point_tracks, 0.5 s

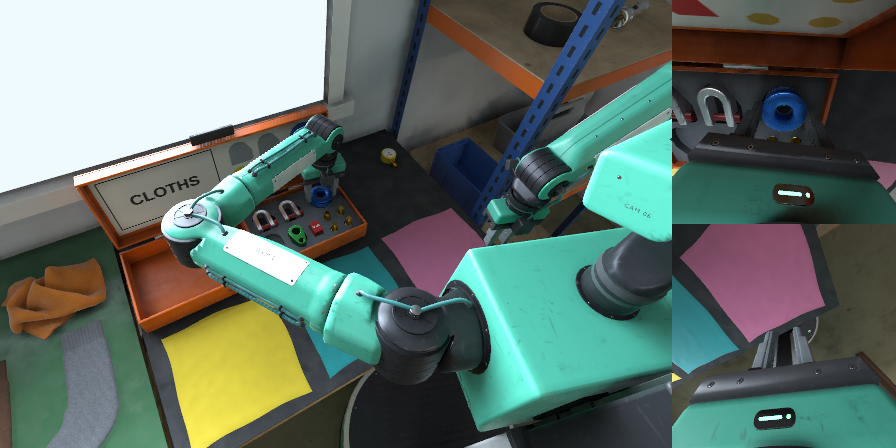R 363 34 845, -6 60 80, 98 -11 16, 27. L -41 -84 1032, -7 60 80, 92 -26 27, 62. Base. Camera 842, 6 -60 -80
0: (520.0, 203.9, 0.750)
1: (486.1, 239.2, 0.842)
2: (505.1, 236.7, 0.849)
10: (321.6, 160.9, 0.937)
11: (333.7, 189.1, 1.044)
12: (306.0, 196.2, 1.021)
base: (0.000, 0.000, 0.000)

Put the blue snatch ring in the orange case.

0: (520.0, 203.9, 0.750)
1: (486.2, 239.2, 0.842)
2: (505.2, 236.7, 0.849)
10: (321.5, 163.5, 0.944)
11: (332.3, 191.5, 1.050)
12: (307.1, 198.1, 1.029)
